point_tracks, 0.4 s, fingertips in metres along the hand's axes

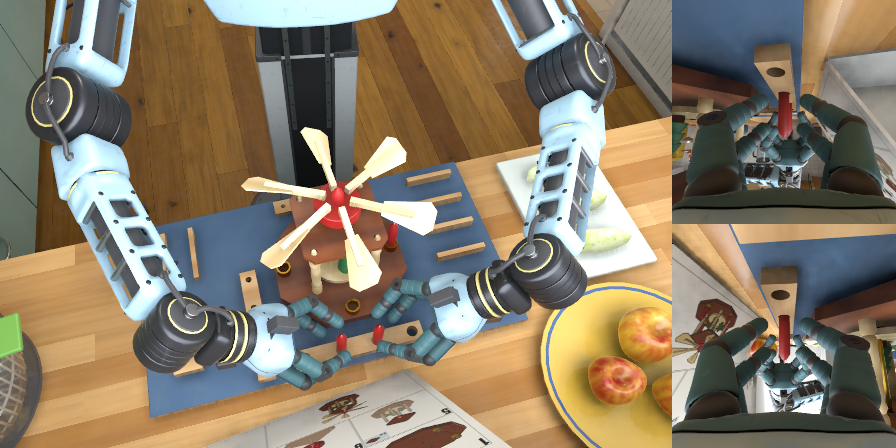R -9 160 694, 75 20 63, -20 -84 50, 32, tips 19 -24 131, 19 24 131, -19 23 131, -19 -24 131. L 75 144 704, -75 41 52, 12 86 -50, 32, tips 19 24 131, 19 -24 131, -19 -24 131, -19 24 131. Base. Camera 738, 0 -51 -86
0: (252.5, 337.2, 0.618)
1: (332.3, 361.7, 0.681)
2: (324.9, 324.7, 0.707)
3 thumb: (0.019, -0.024, 0.131)
4 index: (0.019, 0.024, 0.131)
5 middle: (-0.019, 0.023, 0.131)
6 ring: (-0.019, -0.024, 0.131)
10: (468.2, 300.1, 0.641)
11: (393.6, 348.1, 0.691)
12: (387.1, 311.6, 0.717)
13 thumb: (0.019, 0.024, 0.131)
14 index: (0.019, -0.024, 0.131)
15 middle: (-0.019, -0.024, 0.131)
16 ring: (-0.019, 0.024, 0.131)
base: (0.000, 0.000, 0.000)

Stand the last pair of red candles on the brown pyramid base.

0: (252.5, 336.0, 0.619)
1: (332.2, 360.7, 0.682)
2: (324.8, 323.7, 0.708)
5 middle: (-0.019, 0.024, 0.131)
10: (468.3, 300.1, 0.641)
11: (393.6, 348.2, 0.691)
12: (387.1, 311.6, 0.717)
